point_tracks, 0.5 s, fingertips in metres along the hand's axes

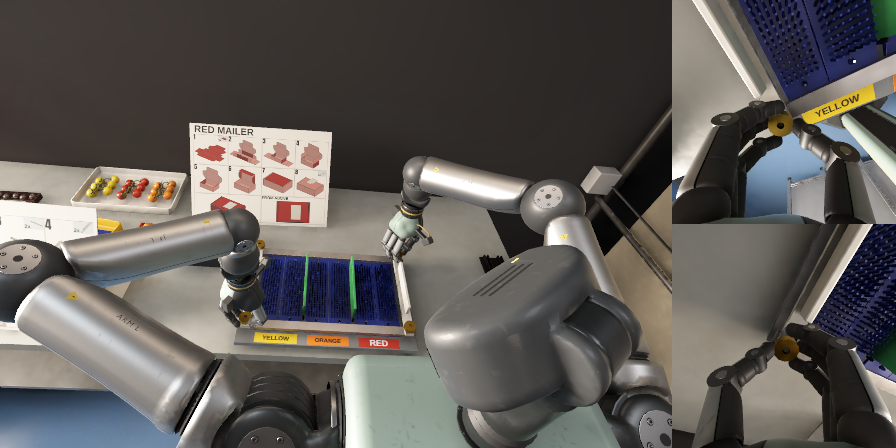R 181 83 1061, -10 77 63, -84 27 -47, 24, tips 0 -19 145, 23 11 146, 0 22 148, -23 12 146. L -208 216 855, -11 69 72, 85 44 -29, 22, tips 0 17 144, 23 -9 143, 0 -23 147, -23 -8 143. Base. Camera 806, 11 -72 -68
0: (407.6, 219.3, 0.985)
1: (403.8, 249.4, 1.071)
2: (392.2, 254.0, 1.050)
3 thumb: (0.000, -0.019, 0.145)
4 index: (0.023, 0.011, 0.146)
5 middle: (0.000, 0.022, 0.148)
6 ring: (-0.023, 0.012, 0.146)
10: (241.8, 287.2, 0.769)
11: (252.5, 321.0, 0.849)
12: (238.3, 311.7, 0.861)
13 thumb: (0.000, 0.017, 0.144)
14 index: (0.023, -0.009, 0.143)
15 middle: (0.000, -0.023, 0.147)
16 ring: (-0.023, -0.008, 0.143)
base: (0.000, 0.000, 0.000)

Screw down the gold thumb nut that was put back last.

0: (407.5, 219.3, 0.985)
1: (401.8, 250.1, 1.068)
2: (394.2, 253.2, 1.054)
3 thumb: (0.000, -0.014, 0.143)
5 middle: (0.000, 0.014, 0.146)
10: (240.9, 285.2, 0.769)
11: (252.7, 318.9, 0.850)
12: (236.9, 310.2, 0.861)
13 thumb: (0.000, 0.018, 0.144)
14 index: (0.023, -0.010, 0.144)
15 middle: (0.000, -0.024, 0.147)
16 ring: (-0.023, -0.009, 0.143)
